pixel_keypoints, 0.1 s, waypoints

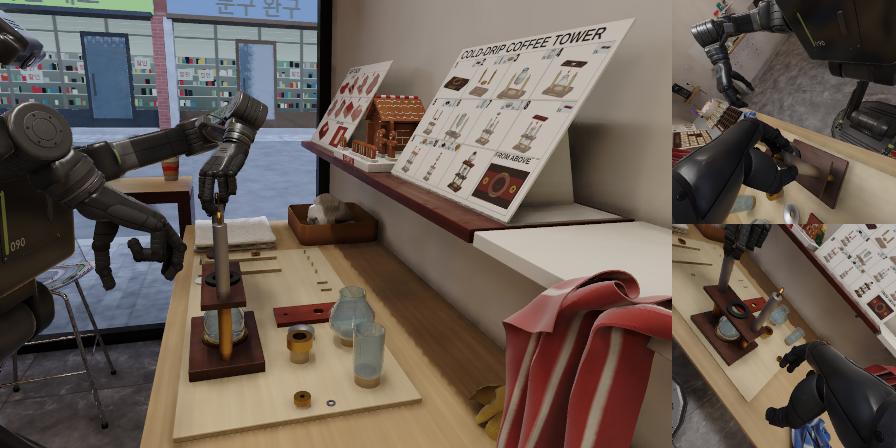R -279 71 637, -2 96 28, 82 -14 55, 63, tips 15 8 125, 24 85 126, 6 86 126, -10 40 66, -22 39 59. L -247 -32 940, -2 96 27, 34 -25 91, 16, tips 19 -31 124, 24 -62 126, 6 -62 123, -10 -40 62, -21 -40 55. Base. Camera 1281, 2 -96 -27

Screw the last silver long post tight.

R295450499270583497335565502t500499500i500500500m500500500r500500500l500500499 L379390498386475490378477507t501468486i496519493m500510495r500500497l500501499 B500501500
